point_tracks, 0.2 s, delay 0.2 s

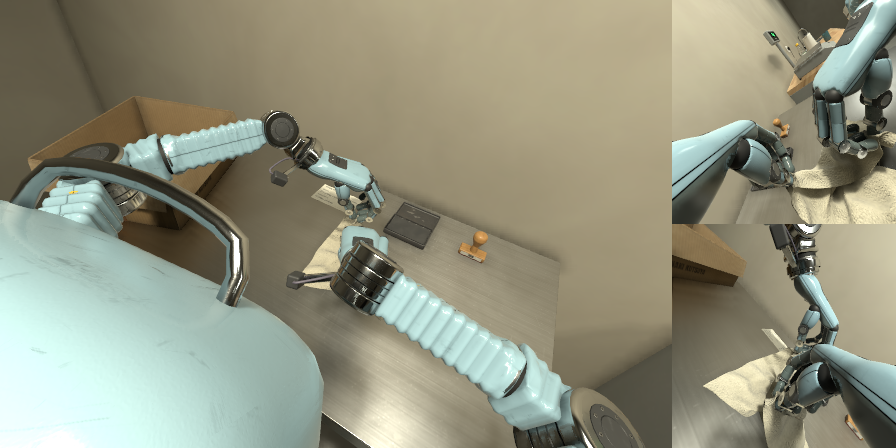R 25 87 628, -8 72 69, 12 -68 73, 0, tips 16 83 125, 25 97 127, 7 98 127, -11 93 122, -28 96 107. L 45 -21 703, -5 71 70, -100 -7 0, 0, tips 16 -83 124, 24 -98 126, 6 -99 126, -11 -96 122, -27 -100 106. Camera 1462, 9 -73 -68
0: (355.1, 222.9, 0.546)
1: (347.1, 270.9, 0.621)
2: (348.0, 263.1, 0.635)
3: (0.016, 0.083, 0.125)
4: (0.025, 0.097, 0.127)
5: (0.007, 0.098, 0.127)
6: (-0.011, 0.093, 0.122)
7: (-0.028, 0.096, 0.107)
10: (361.0, 168.3, 0.618)
11: (350.7, 213.2, 0.703)
12: (359.8, 213.8, 0.703)
13: (0.016, -0.083, 0.124)
14: (0.024, -0.098, 0.126)
15: (0.006, -0.099, 0.126)
16: (-0.011, -0.096, 0.122)
17: (-0.027, -0.100, 0.106)

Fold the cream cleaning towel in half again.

0: (361.6, 218.0, 0.538)
1: (352.3, 267.2, 0.613)
2: (352.6, 259.2, 0.627)
3: (0.016, 0.088, 0.123)
4: (0.024, 0.092, 0.126)
5: (0.006, 0.097, 0.127)
6: (-0.011, 0.093, 0.123)
10: (359.7, 162.6, 0.611)
11: (349.5, 208.7, 0.695)
12: (358.6, 209.4, 0.695)
13: (0.017, -0.084, 0.123)
14: (0.024, -0.097, 0.126)
15: (0.006, -0.098, 0.126)
